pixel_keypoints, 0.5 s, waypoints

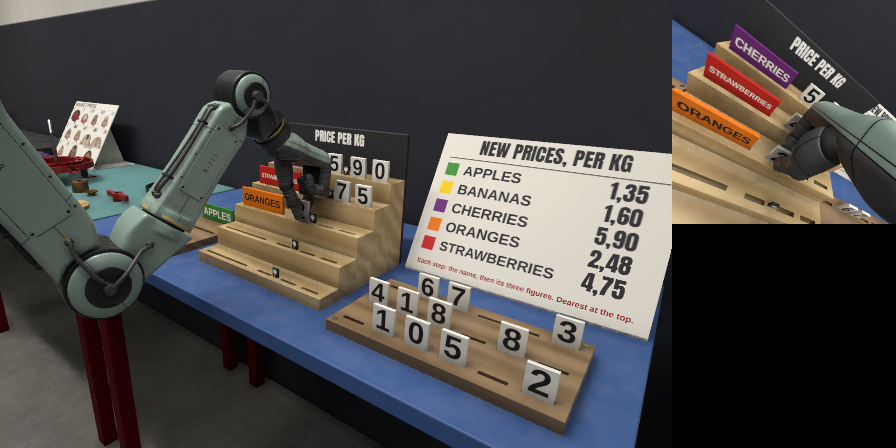R -66 -31 869, 4 93 37, 70 -29 65, 0, tips 19 45 149, 21 68 151, 8 52 81, -14 49 73. Base. Camera 369, 2 -95 -31

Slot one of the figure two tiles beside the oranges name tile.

R462376493461469491471464495t500493500i499507499m500500503r500499503 B500500500
